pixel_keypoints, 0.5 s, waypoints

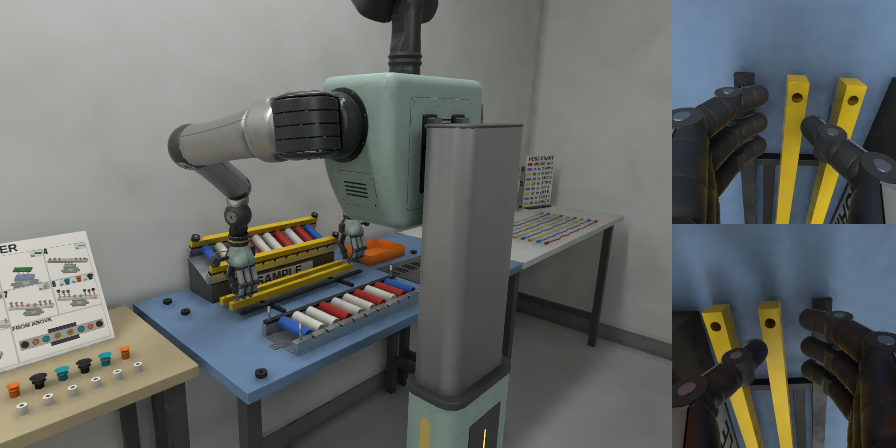R 50 118 1692, -3 96 26, 71 20 -67, 25, tips 0 -22 145, 23 20 147, 0 20 147, -23 20 147. L -284 199 1360, -3 97 26, -71 -20 67, 25, tips 0 22 145, 23 -20 147, 0 -20 147, -23 -20 147. Base. Camera 579, 0 -97 -23

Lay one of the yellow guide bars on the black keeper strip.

R512509508507554506514558510t500502500i500499500m500499500r500498500 L401551509398605506405611511t500499500i500501500m500501500r500502500 B500500500
